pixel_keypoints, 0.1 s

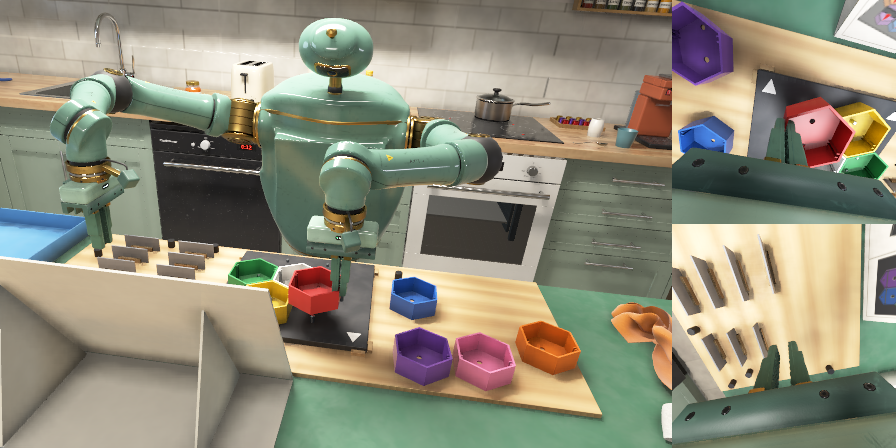R -432 28 857, -6 90 42, -13 41 -90, 14. L 6 108 796, -5 90 43, -99 -10 10, 2. Base. Camera 531, 6 -90 -42

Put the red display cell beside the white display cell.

R256429500 L508500500498592500508594501 B500500500
